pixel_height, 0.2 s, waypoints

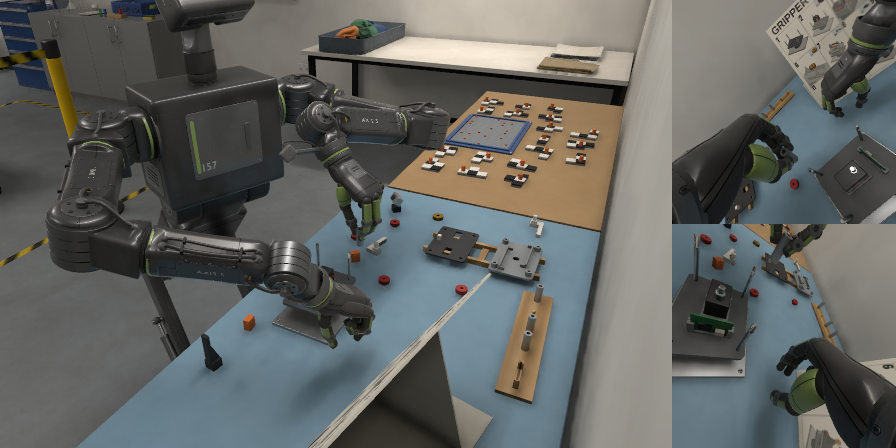R 3 616 677, 0 100 0, 85 0 53, 30, tips 15 25 125, 24 70 125, 7 70 126, -10 40 66, -21 39 60. L 35 499 847, 4 100 -3, -77 4 64, 1, tips 15 -40 124, 24 -60 126, 6 -52 124, -10 -43 56, -22 -42 51. Base. Camera 673, -1 50 87, 100 2 0

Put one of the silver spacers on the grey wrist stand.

R343335057500500500501t500500500i500500500m500500500r500500500l500500499 L348231168501498501499t502489496i498511496m500502499r500500500l500500500 B500500500
